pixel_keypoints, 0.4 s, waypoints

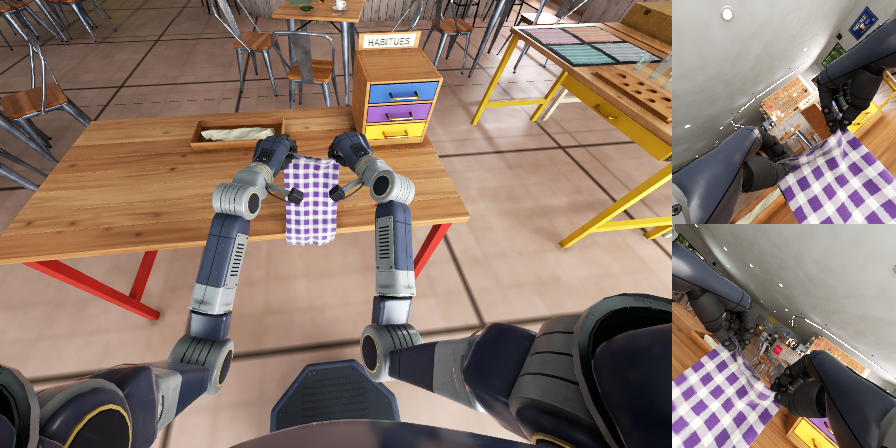R 1 -182 671, -29 -7 95, -32 -93 -16, 0, tips 17 46 124, 28 53 126, 5 52 127, -12 44 120, -28 49 109. L -120 -173 664, 16 -10 98, -18 97 13, 0, tips 16 -54 122, 21 -68 125, 4 -68 125, -13 -63 121, -28 -65 110. Base. Head -6 54. Camera 660, 0 -58 -81

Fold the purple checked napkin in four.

R514375568501397557498387558t501527487i492483493m500490495r500500500l500500500 L440383570457401558457391558t500494498i500505499m500503499r500500500l500500500 B500500500 E503500
